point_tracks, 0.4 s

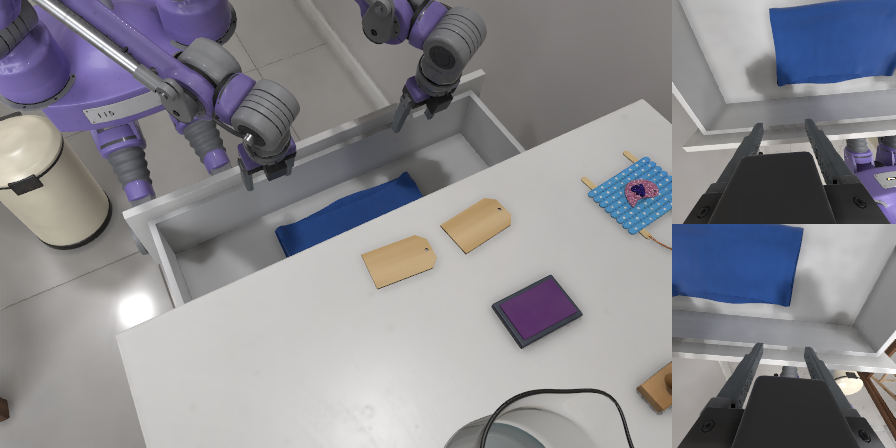R -119 -83 905, -11 25 96, -90 39 -21, 60. L 144 -195 963, -10 27 96, -89 40 -21, 60. Camera 1435, -4 -52 -85
0: (266.1, 149.3, 0.790)
1: (288.0, 167.2, 0.914)
2: (245.7, 184.4, 0.897)
10: (430.4, 84.1, 0.848)
11: (393.6, 126.0, 0.955)
12: (430.8, 110.7, 0.971)

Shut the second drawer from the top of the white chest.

0: (266.2, 149.5, 0.790)
1: (288.0, 167.3, 0.914)
2: (245.8, 184.5, 0.897)
10: (410.5, 69.8, 0.863)
11: (379.9, 117.9, 0.967)
12: (416.9, 102.7, 0.983)
